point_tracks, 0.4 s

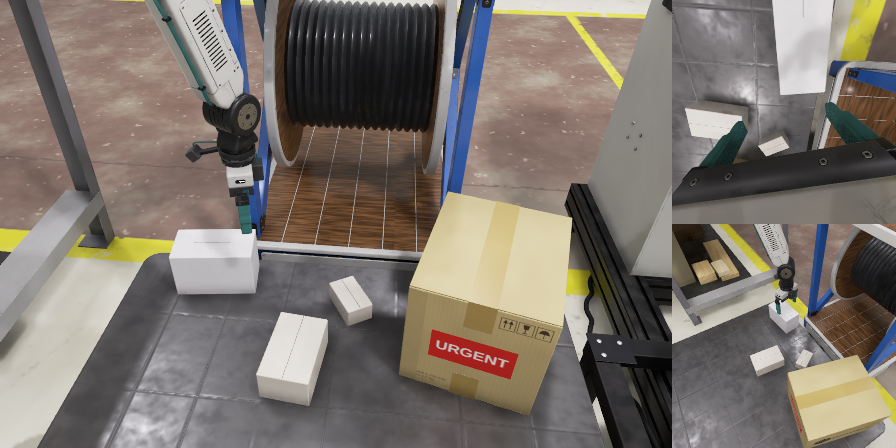R -187 -28 1112, 0 79 61, -18 -60 78, 110. Camera 1049, 0 -79 -62
0: (237.4, 158.9, 1.038)
1: (245.6, 228.5, 1.062)
2: (242.6, 191.5, 1.163)

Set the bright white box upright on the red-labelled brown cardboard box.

0: (206.0, 174.7, 1.097)
1: (209.6, 240.7, 1.119)
2: (218.2, 203.8, 1.222)
